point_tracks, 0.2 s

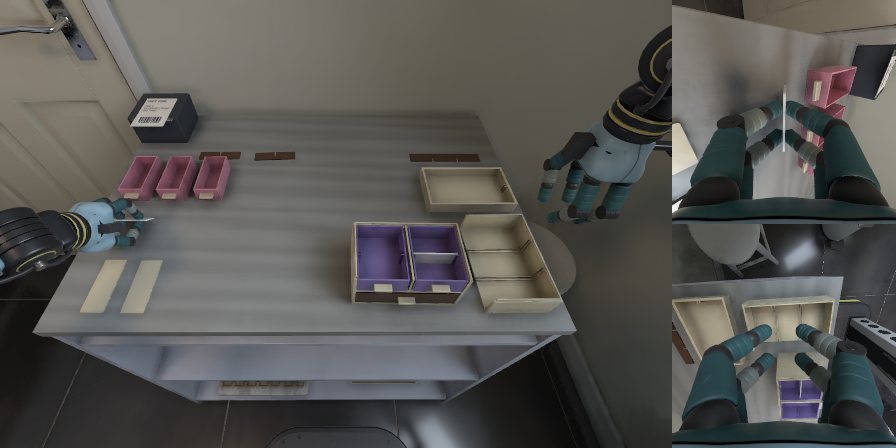R 336 -28 474, -1 61 79, -4 79 -61, 24, tips 19 -20 131, 19 20 131, -19 20 131, -19 -20 131. L -411 -8 633, 0 -13 99, 0 -99 -13, 0, tips 19 7 130, 19 -6 130, -19 -6 130, -19 6 130. Base. Head 0 53. Camera 528, 0 -60 -80
0: (620.0, 137.5, 0.378)
1: (556.4, 193.0, 0.487)
2: (568.1, 215.5, 0.460)
3: (0.019, -0.020, 0.131)
4: (0.019, 0.020, 0.131)
5: (-0.019, 0.020, 0.131)
6: (-0.019, -0.020, 0.131)
10: (79.5, 228.2, 0.514)
11: (127.0, 214.2, 0.631)
12: (127.9, 224.2, 0.634)
13: (0.019, 0.007, 0.130)
14: (0.019, -0.006, 0.130)
15: (-0.019, -0.006, 0.130)
16: (-0.019, 0.006, 0.130)
base: (0.000, 0.000, 0.000)
head: (-0.001, 0.920)

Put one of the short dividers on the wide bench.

0: (620.2, 137.6, 0.378)
1: (556.6, 193.1, 0.487)
2: (568.3, 215.6, 0.460)
3: (0.019, -0.021, 0.131)
4: (0.019, 0.021, 0.131)
5: (-0.019, 0.021, 0.131)
10: (77.3, 228.2, 0.508)
11: (125.6, 213.9, 0.626)
12: (126.6, 224.3, 0.629)
13: (0.019, 0.005, 0.129)
14: (0.019, -0.001, 0.128)
15: (-0.019, -0.001, 0.128)
16: (-0.019, 0.001, 0.128)
